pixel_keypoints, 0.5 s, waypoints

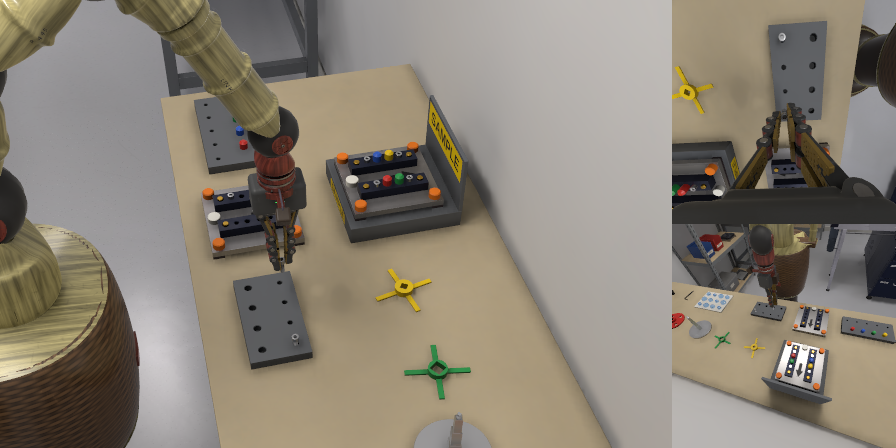R -97 54 1645, 1 72 69, -98 16 -15, 10. Base. Camera 1298, 0 -72 -69

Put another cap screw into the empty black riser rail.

R434410547439477548435488543 B500500500
